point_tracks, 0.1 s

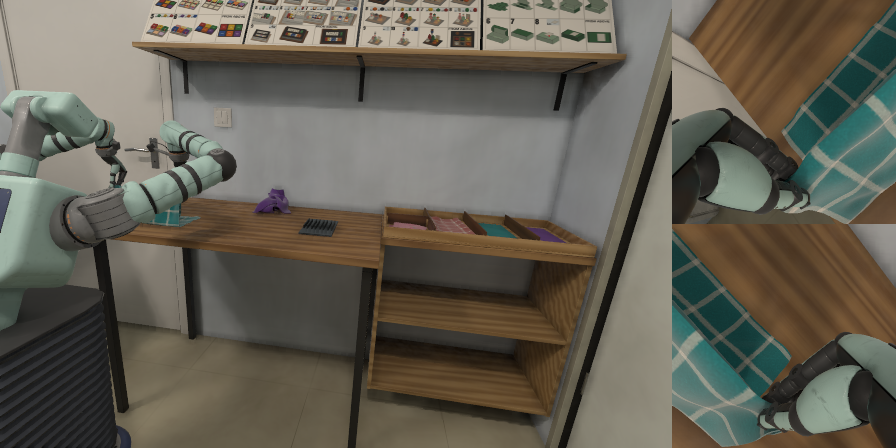R -562 -115 1181, -11 99 -13, 10 14 99, 0, tips 13 33 106, 19 43 106, 3 41 106. L -814 -138 1213, -12 98 -14, -13 -15 -98, 0, tips 12 -32 106, 18 -43 106, 4 -45 106. Base. Camera 1158, 6 -96 -27
0: (183.4, 158.5, 1.197)
1: (176.2, 190.1, 1.171)
2: (179.4, 191.4, 1.191)
3: (0.013, 0.033, 0.106)
4: (0.019, 0.043, 0.106)
5: (0.003, 0.041, 0.106)
10: (120.4, 154.3, 1.229)
11: (111.4, 184.8, 1.203)
12: (115.7, 186.2, 1.223)
13: (0.012, -0.032, 0.106)
14: (0.018, -0.043, 0.106)
15: (0.004, -0.045, 0.106)
base: (0.000, 0.000, 0.000)

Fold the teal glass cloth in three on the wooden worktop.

0: (186.9, 161.6, 1.220)
1: (178.6, 191.7, 1.186)
2: (181.6, 193.4, 1.206)
3: (0.014, 0.051, 0.100)
4: (0.016, 0.033, 0.102)
5: (0.004, 0.036, 0.103)
10: (125.1, 157.2, 1.253)
11: (114.9, 186.3, 1.219)
12: (119.0, 188.1, 1.238)
13: (0.014, -0.051, 0.099)
14: (0.017, -0.032, 0.101)
15: (0.004, -0.037, 0.103)
